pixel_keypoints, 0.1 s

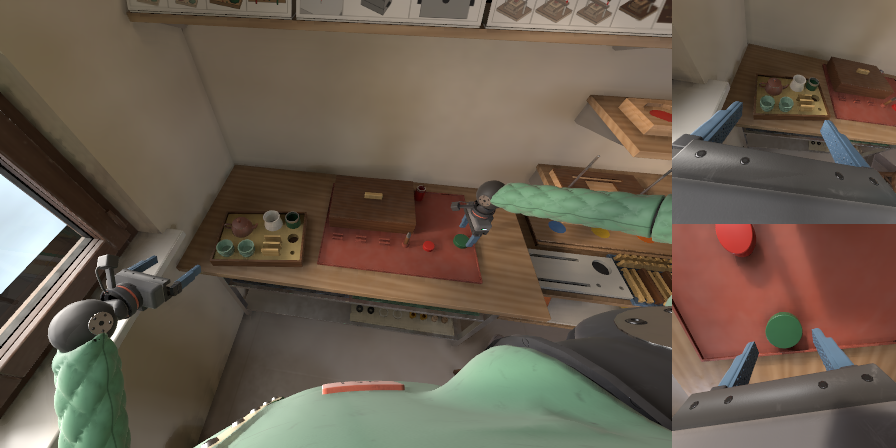R 481 38 989, 0 61 79, 2 -79 61, 76. L -397 103 658, 19 -36 91, 98 17 -14, 110. Base. Head -13 52. Camera 869, 0 -61 -79

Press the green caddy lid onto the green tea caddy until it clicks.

R641483500 L295605499362569499315553500 B500500500 E501500
